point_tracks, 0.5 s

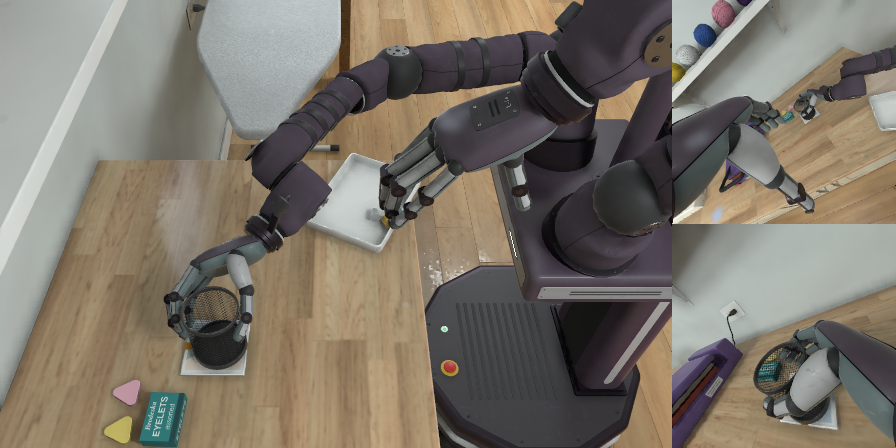R -177 151 852, -7 94 -33, -100 -6 4, 63, tips 14 3 140, 21 80 140, 4 83 140, -13 86 136, -28 85 121. L 129 -23 625, 0 66 75, 100 0 0, 114, tips 15 24 137, 21 -109 141, 4 -109 141, -13 -110 136, -28 -111 118. Camera 811, 0 -66 -75
0: (221.6, 248.4, 0.891)
1: (239.6, 331.0, 0.850)
2: (181.7, 327.2, 0.853)
3: (0.014, 0.003, 0.140)
4: (0.021, 0.080, 0.140)
5: (0.004, 0.083, 0.140)
6: (-0.013, 0.086, 0.136)
7: (-0.028, 0.085, 0.121)
10: (479.5, 107.7, 0.535)
11: (523.5, 200.5, 0.625)
12: (394.7, 200.7, 0.625)
13: (0.015, 0.024, 0.137)
14: (0.021, -0.109, 0.141)
15: (0.004, -0.109, 0.141)
16: (-0.013, -0.110, 0.136)
17: (-0.028, -0.111, 0.118)

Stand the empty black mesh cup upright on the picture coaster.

0: (221.7, 249.0, 0.892)
1: (249.2, 332.1, 0.851)
2: (172.6, 327.1, 0.856)
3: (0.015, -0.014, 0.139)
4: (0.021, 0.097, 0.141)
5: (0.004, 0.099, 0.141)
6: (-0.012, 0.102, 0.136)
7: (-0.028, 0.098, 0.121)
10: (479.3, 107.5, 0.535)
11: (523.3, 200.4, 0.625)
12: (394.5, 200.6, 0.625)
